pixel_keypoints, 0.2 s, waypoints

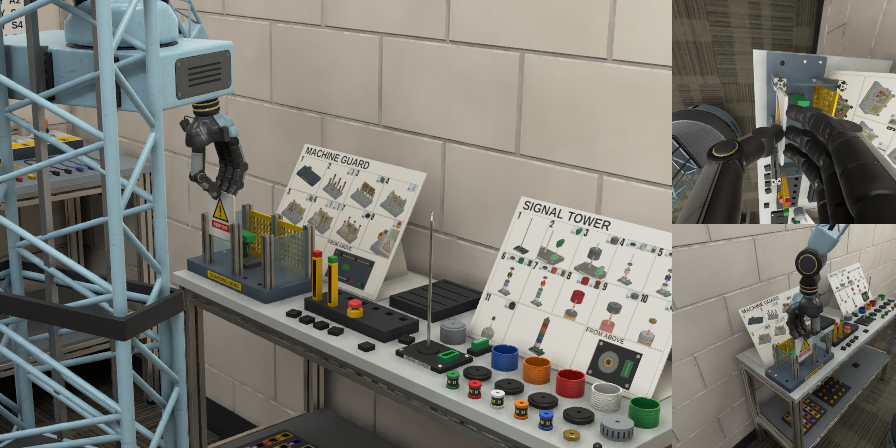R -262 -80 2398, 12 93 36, 75 -32 58, 0, tips 0 -12 175, 30 10 178, 0 10 178, -30 9 178. Camera 802, 0 -96 -28

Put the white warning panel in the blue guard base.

R375390503380467503387463503t500523488i500487494m500487494r500487494
